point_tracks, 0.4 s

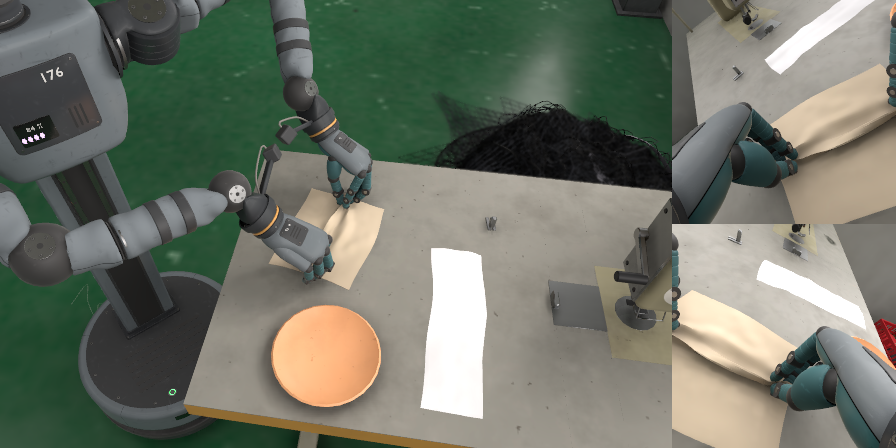R -37 65 936, 9 50 86, 93 27 -25, 0, tips 15 37 125, 22 51 126, 4 52 125, -12 47 122, -27 49 109. L 20 -46 1028, -5 76 64, -93 -27 25, 0, tips 14 -36 126, 22 -49 125, 4 -51 125, -12 -47 122, -27 -49 109. Camera 782, 1 -63 -77
0: (304.2, 226.0, 0.833)
1: (308.6, 258.2, 0.939)
2: (319.0, 261.5, 0.934)
3: (0.015, 0.037, 0.125)
4: (0.022, 0.051, 0.126)
5: (0.004, 0.052, 0.125)
6: (-0.012, 0.047, 0.122)
7: (-0.027, 0.049, 0.109)
10: (349.4, 146.0, 0.951)
11: (340.6, 197.9, 1.030)
12: (350.2, 200.6, 1.025)
13: (0.014, -0.036, 0.126)
14: (0.022, -0.049, 0.125)
15: (0.004, -0.051, 0.125)
16: (-0.012, -0.047, 0.122)
17: (-0.027, -0.049, 0.109)

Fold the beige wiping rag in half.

0: (304.3, 226.1, 0.831)
1: (308.2, 258.3, 0.937)
2: (318.6, 261.6, 0.932)
3: (0.016, 0.054, 0.120)
4: (0.021, 0.042, 0.123)
5: (0.004, 0.049, 0.124)
6: (-0.012, 0.048, 0.122)
10: (350.0, 144.6, 0.950)
11: (340.8, 196.5, 1.030)
12: (350.5, 199.2, 1.025)
13: (0.016, -0.053, 0.119)
14: (0.021, -0.041, 0.122)
15: (0.004, -0.049, 0.124)
16: (-0.012, -0.048, 0.122)
